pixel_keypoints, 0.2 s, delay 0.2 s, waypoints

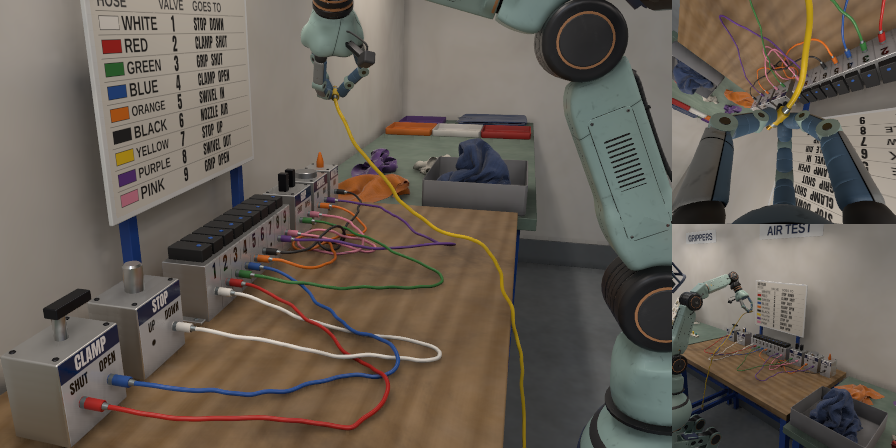R -8 -221 1006, -2 63 78, -100 4 -6, 4, tips 0 -17 144, 4 5 144, -5 4 145. Base. Camera 461, -1 -95 -30

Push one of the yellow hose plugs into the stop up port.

R465203428470305438440308425t500526483i470480469m531481469 B500500500
